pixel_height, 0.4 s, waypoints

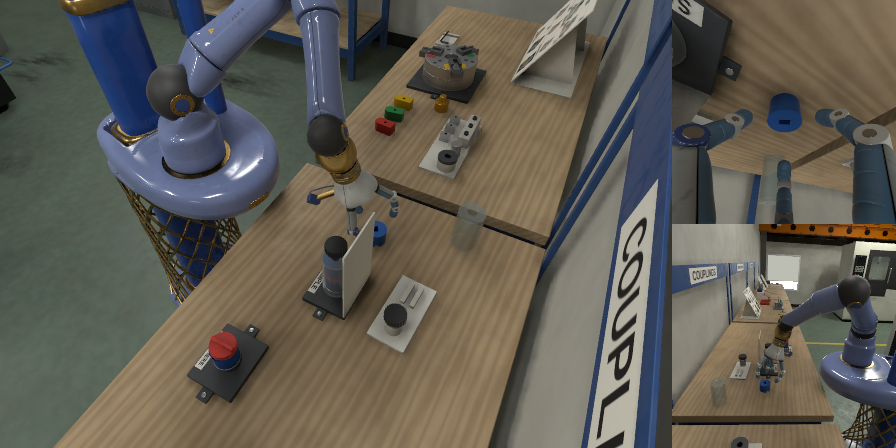R 69 711 631, 36 93 3, 39 -18 90, 80, tips 0 -48 146, 42 24 147, -41 24 146. Base. Camera 783, -1 75 66, 100 1 0

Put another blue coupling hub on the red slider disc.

R374222059500500501491t500505500i496498500m504497500 B500500500
